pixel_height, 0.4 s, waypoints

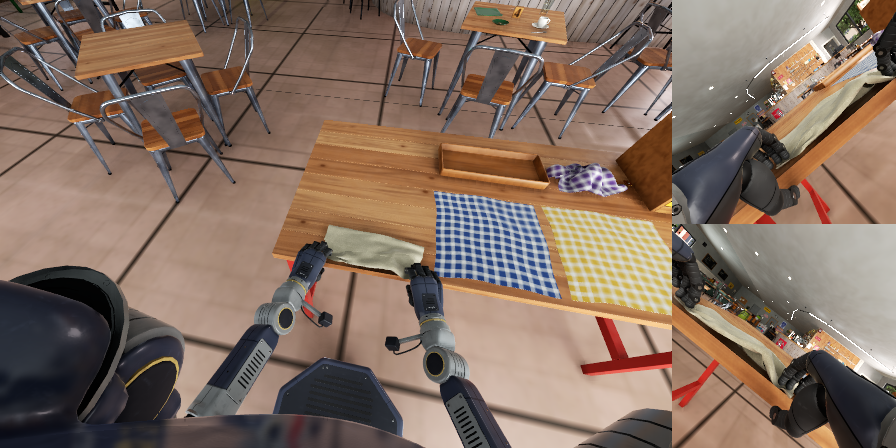R 207 665 280, -1 75 66, -1 -66 75, 31, tips 15 25 124, 21 71 125, 4 72 125, -13 70 122, -28 72 109. L -35 664 338, 23 81 53, -33 58 -75, 40, tips 15 -20 124, 21 -74 125, 4 -76 126, -13 -74 122, -28 -75 109. Base. Head 12 54. Camera 662, 0 81 58, 100 0 0

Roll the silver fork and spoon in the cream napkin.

R408280000504500500503t500497500i500500500m500500500r500501500l500502500 L323262000506500498481t501490498i500507499m500505499r500505500l500505500 B499500500 E499500
